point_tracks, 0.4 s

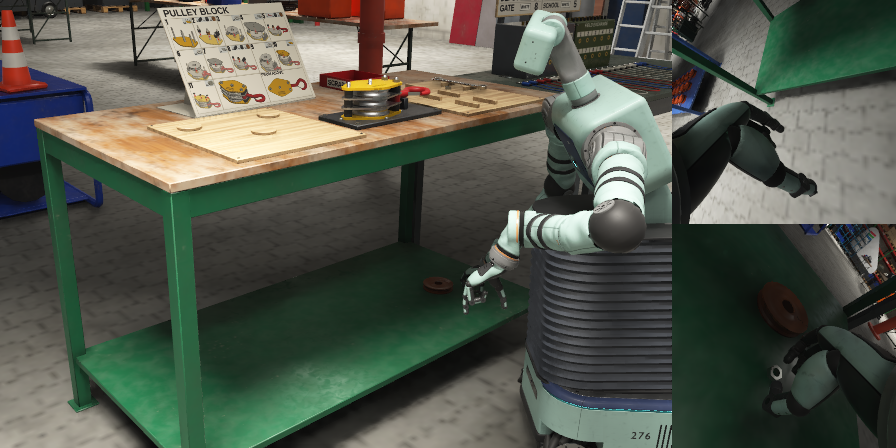R 459 231 2414, -1 94 35, -63 -28 73, 16, tips 14 19 91, 14 59 92, 5 37 63. L 328 183 1573, 19 92 33, 98 -15 -12, 48, tips 13 2 105, 12 -81 106, 5 -37 62. Base. Camera 1248, 1 -94 -35
0: (473.4, 258.7, 2.372)
1: (474.7, 293.2, 2.401)
2: (466.6, 289.4, 2.427)
3: (0.014, 0.019, 0.091)
4: (0.014, 0.059, 0.092)
5: (0.005, 0.037, 0.063)
10: (477.0, 256.7, 1.533)
11: (499.2, 303.9, 1.569)
12: (468.0, 308.2, 1.577)
13: (0.013, 0.002, 0.105)
14: (0.012, -0.081, 0.106)
15: (0.005, -0.037, 0.062)
base: (0.000, 0.000, 0.000)

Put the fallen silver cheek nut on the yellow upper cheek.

0: (472.6, 259.7, 2.377)
1: (474.0, 294.1, 2.406)
2: (465.9, 290.4, 2.433)
5: (0.005, 0.037, 0.062)
10: (477.0, 256.8, 1.533)
11: (499.2, 303.9, 1.569)
12: (468.1, 308.3, 1.577)
